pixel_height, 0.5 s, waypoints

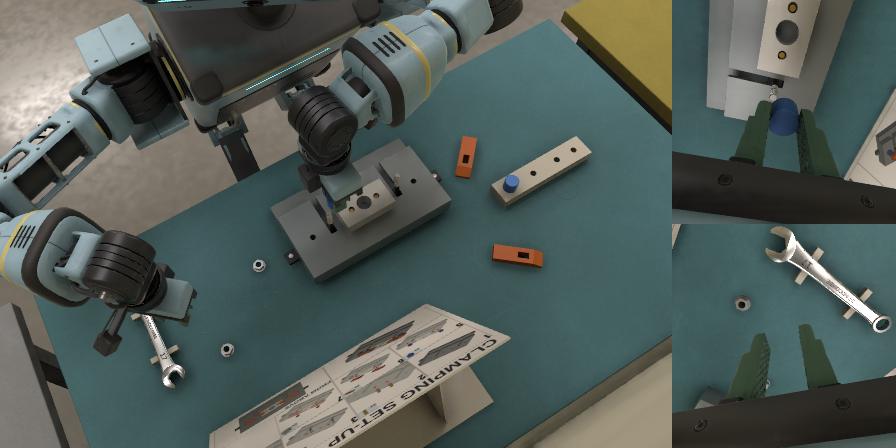R -309 870 269, 0 100 0, -98 0 20, 28. L -57 843 456, 1 100 0, 51 0 -86, 25. Base. Camera 1002, -6 90 43, 100 6 0

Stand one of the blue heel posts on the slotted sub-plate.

R172315131 L309222093499500500496
